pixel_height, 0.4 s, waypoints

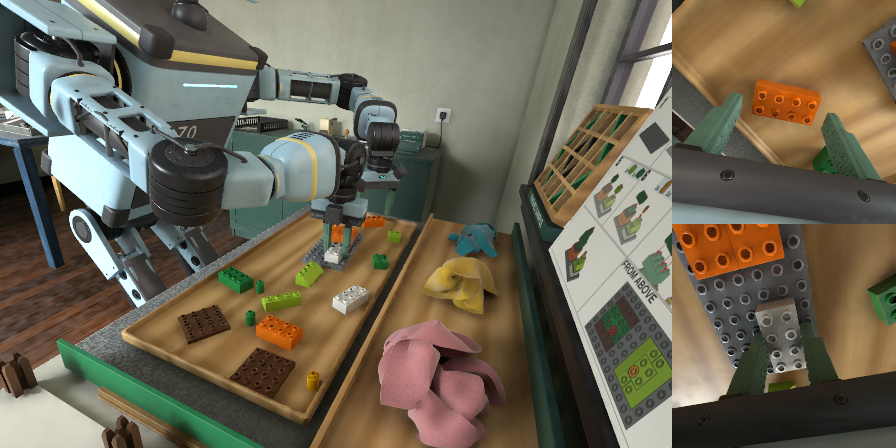R 24 341 663, 0 100 0, 95 0 -32, 31. L 129 325 876, 0 100 0, -95 0 -32, 77. Base. Camera 373, 3 39 92, 100 -7 0

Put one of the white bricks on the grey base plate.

R334248030500500500512 L373210048 B500500500
